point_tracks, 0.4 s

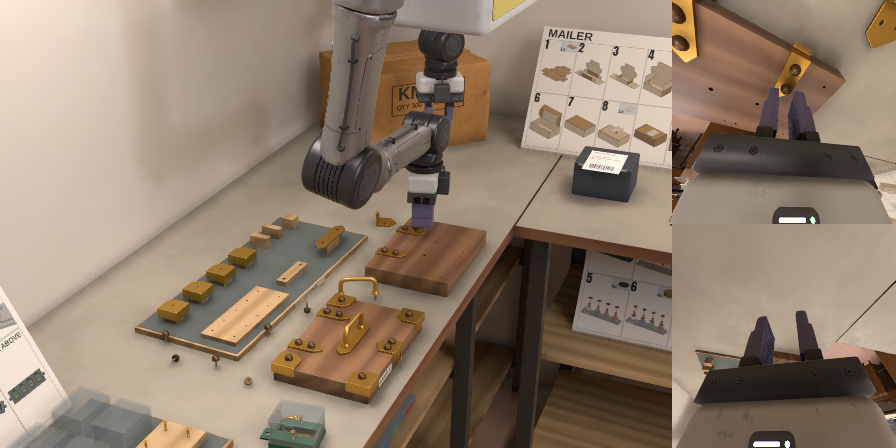R 220 -221 2099, 1 91 42, 100 -3 4, 30. L 165 -11 1863, 1 90 43, 17 -42 89, 16. Base. Camera 1648, -1 -90 -43
0: (439.3, 65.9, 2.049)
1: (425.7, 120.5, 2.099)
2: (448.7, 120.0, 2.100)
10: (423.6, 158.4, 1.812)
11: (422.7, 213.3, 1.879)
12: (420.9, 221.1, 1.847)
base: (0.000, 0.000, 0.000)

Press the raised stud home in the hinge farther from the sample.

0: (439.4, 66.0, 2.049)
1: (425.7, 120.6, 2.099)
2: (448.8, 120.1, 2.101)
10: (423.6, 158.2, 1.812)
11: (422.3, 214.7, 1.872)
12: (421.4, 219.1, 1.854)
base: (0.000, 0.000, -0.001)
